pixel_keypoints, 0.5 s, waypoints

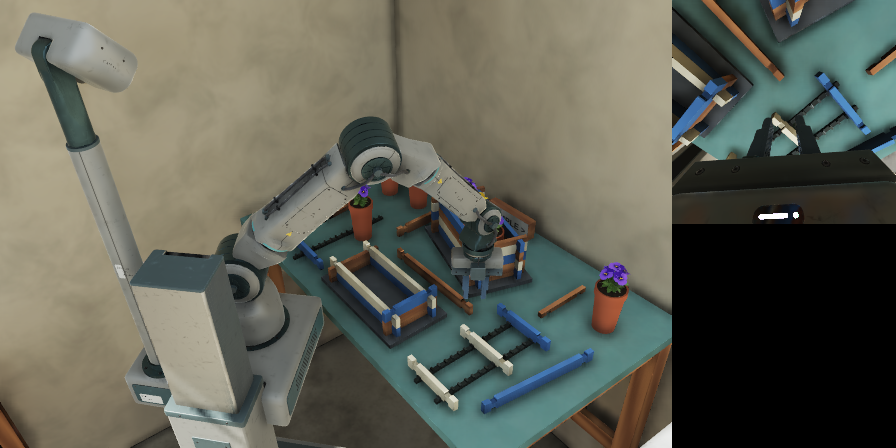R 326 162 1460, 8 81 59, 99 0 -14, 29. Base. Camera 1913, -9 -81 -59

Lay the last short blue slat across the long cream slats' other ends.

R689550488677613481691604496 B500500500
